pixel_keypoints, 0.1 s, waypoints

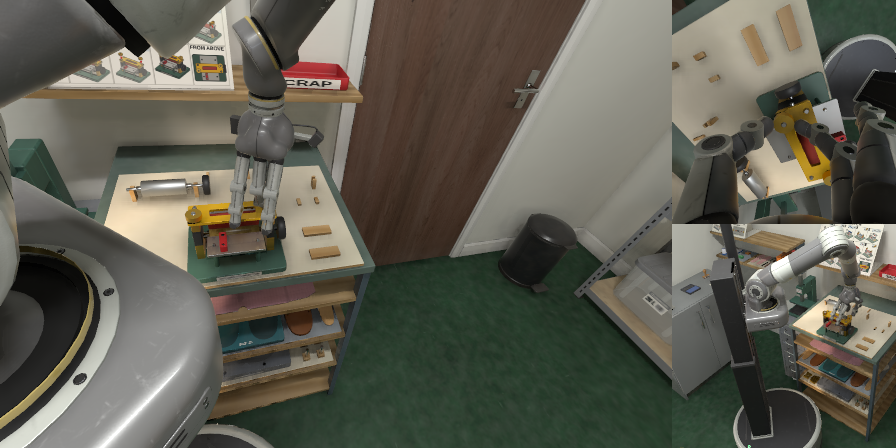R -143 -67 679, -14 73 66, -15 65 -75, 27, tips 0 -26 175, 30 99 175, 0 24 178, -30 99 175. Base. Camera 1374, 13 -74 -66

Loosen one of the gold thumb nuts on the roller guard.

R430373501440443501421459499t500496500i500500500m500503500r500500500 B501500500
